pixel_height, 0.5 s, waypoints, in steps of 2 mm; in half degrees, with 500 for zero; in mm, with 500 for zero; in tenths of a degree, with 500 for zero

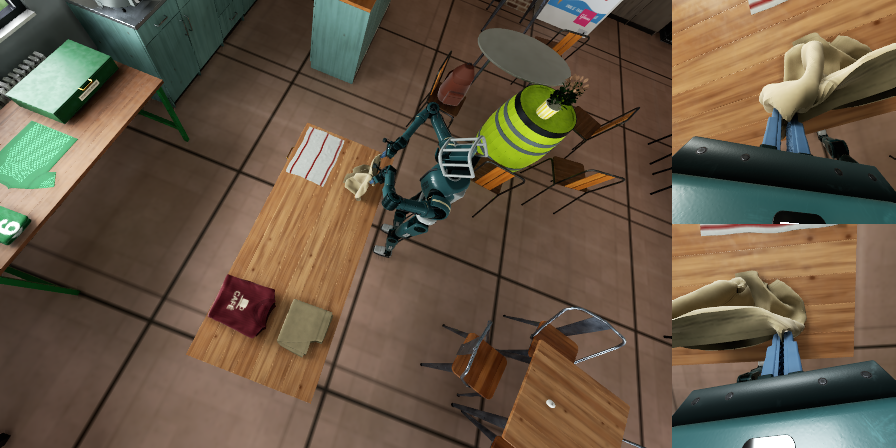R 591 1667 1170, -31 94 10, 20 -4 98, 3. L 505 1669 953, -30 94 13, 76 16 63, 9. Base. Camera 2724, 14 93 35, 99 -15 0

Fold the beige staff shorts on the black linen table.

R381154531502501500499 L371181530499500501496 B500500500
